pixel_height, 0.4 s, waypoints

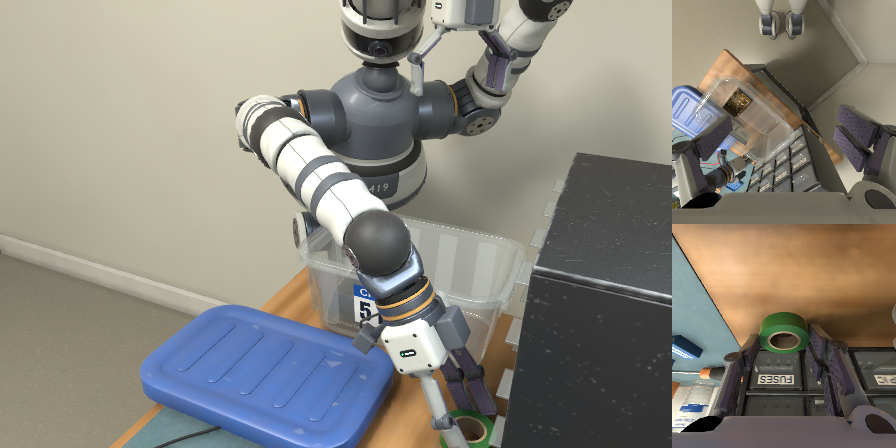R 148 483 489, 45 86 -23, 45 0 90, 59. L 180 198 857, 0 100 0, 95 0 32, 120. Camera 511, 0 44 90, 100 0 0

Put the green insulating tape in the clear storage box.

R453408041500500500491 L456091313
